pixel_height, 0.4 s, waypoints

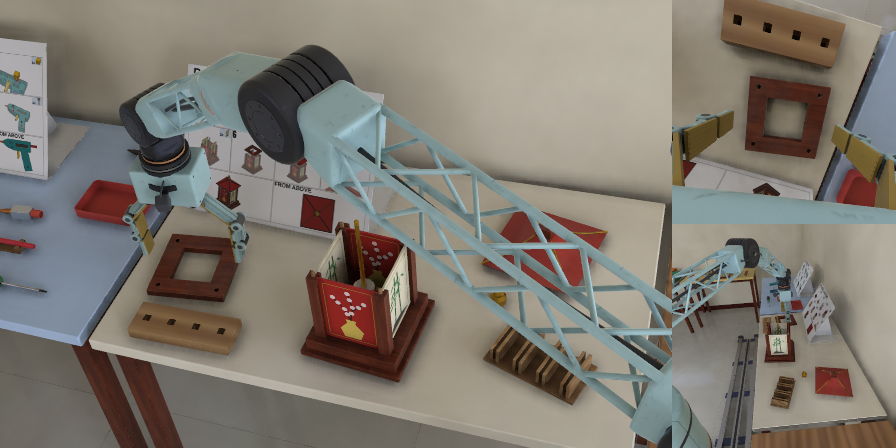R -404 1274 1256, 0 100 -1, -98 0 21, 176. Base. Camera 1318, -7 70 72, 99 10 0

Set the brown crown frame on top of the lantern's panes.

R196264012500500500500 B500500500
